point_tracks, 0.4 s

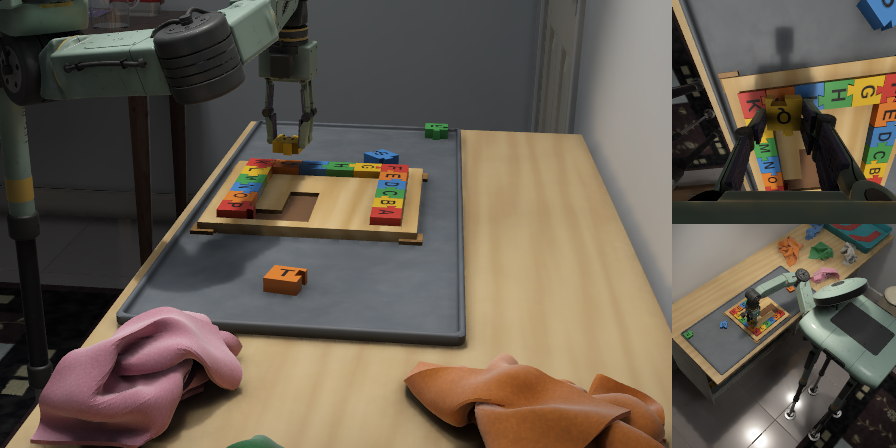R -77 -147 1670, -1 94 35, 97 9 -22, 42. Base. Camera 517, 1 -94 -34
0: (287.1, 58.4, 1.628)
1: (269.2, 130.8, 1.677)
2: (306.3, 133.5, 1.663)
base: (0.000, 0.000, 0.000)

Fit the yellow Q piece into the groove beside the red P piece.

0: (278.0, 69.9, 1.544)
1: (262.2, 149.4, 1.572)
2: (293.6, 145.5, 1.596)
